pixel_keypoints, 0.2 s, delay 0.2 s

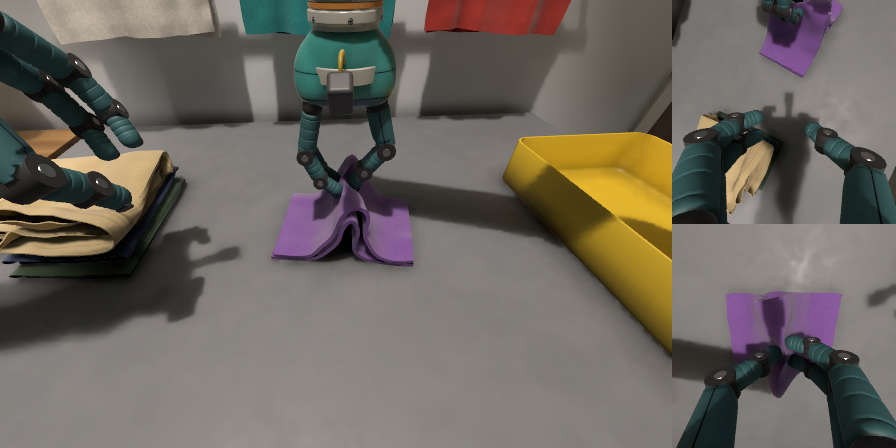R 10 -51 326, 2 74 67, -100 0 2, 4, tips 0 -11 144, 12 9 146, -12 11 146. L -172 -46 213, 24 44 86, 39 77 -50, 45, tips 0 32 145, 12 -30 147, -12 -30 146. Base. Head -5 42. Camera 1040, 0 -74 -67

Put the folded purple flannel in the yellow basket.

R513188370518391427500391428t500511495i500492497m500490496 L081130501274458494275367505t500500500i500500500m500500500 B500500500
